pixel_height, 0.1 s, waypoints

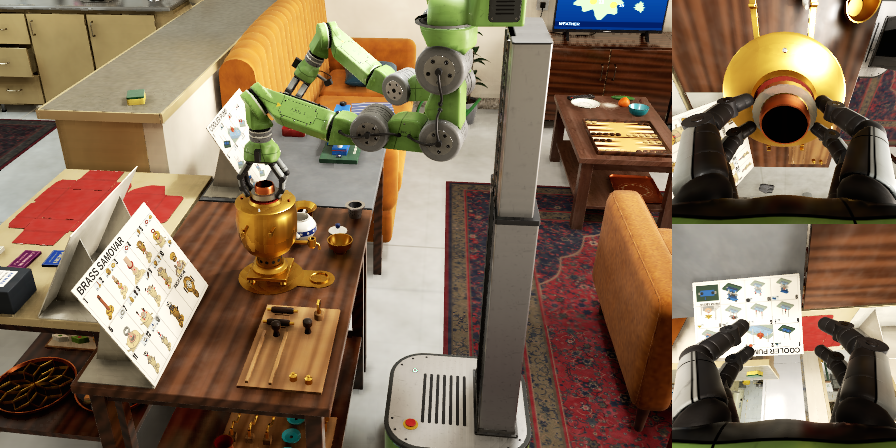R -163 755 2201, -51 86 10, -20 0 -98, 76, tips 18 -46 147, 18 46 147, -18 46 147, -18 -46 147. L -209 829 1673, -1 100 0, 99 1 -16, 68, tips 18 42 146, 18 -42 146, -18 -42 146, -18 41 146. Base. Camera 1111, -1 49 87, 100 2 0

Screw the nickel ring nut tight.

R290098355500500499499t500499500i500501500m500501500r500500500 L263189282500422500501t500500500i500499500m500501500r500500500 B500500500
